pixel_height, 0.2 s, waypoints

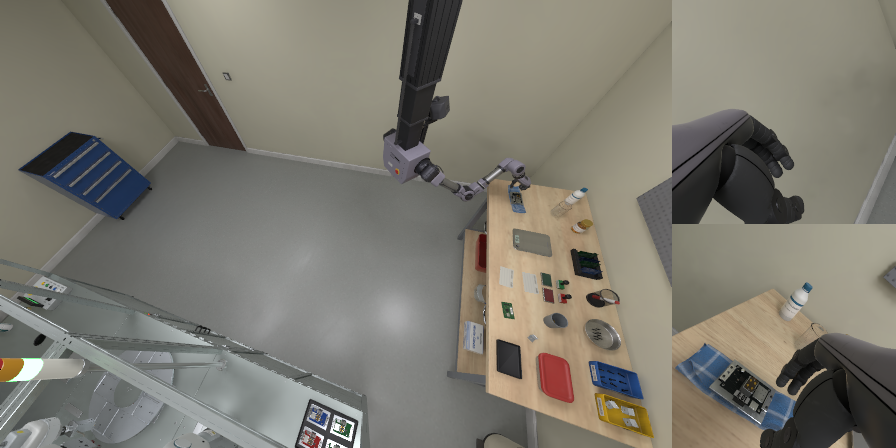R 1141 1345 1047, 0 100 0, 97 0 -23, 47, tips 15 16 124, 23 78 125, 5 78 125, -11 40 66, -27 38 60. L 645 1371 1764, 19 97 17, -72 26 -65, 29, tips 15 -25 124, 22 -69 125, 5 -69 125, -13 -69 122, -33 -70 109. Base. Camera 1594, -9 85 52, 99 11 0

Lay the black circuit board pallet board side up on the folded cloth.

done
